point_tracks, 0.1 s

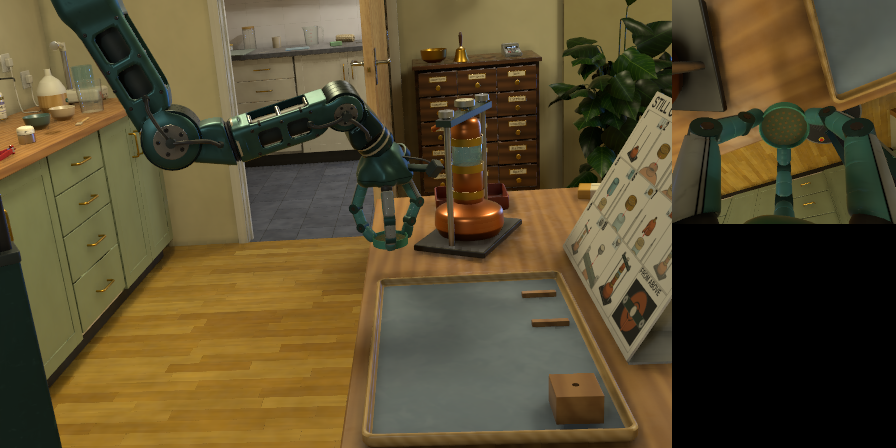R 89 19 1305, 9 95 30, -86 23 -46, 52, tips 0 -36 152, 31 18 152, -28 16 152. Base. Camera 484, -9 -95 -30
0: (382.6, 165.2, 1.269)
1: (405.0, 229.0, 1.322)
2: (369.8, 239.0, 1.289)
3: (0.000, -0.036, 0.152)
4: (0.031, 0.018, 0.152)
5: (-0.028, 0.016, 0.152)
base: (0.000, 0.000, 0.000)

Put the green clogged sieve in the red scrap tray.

0: (378.6, 162.3, 1.270)
1: (397.4, 227.2, 1.320)
2: (369.2, 235.0, 1.293)
3: (0.000, -0.018, 0.146)
4: (0.008, 0.005, 0.143)
5: (-0.007, 0.004, 0.143)
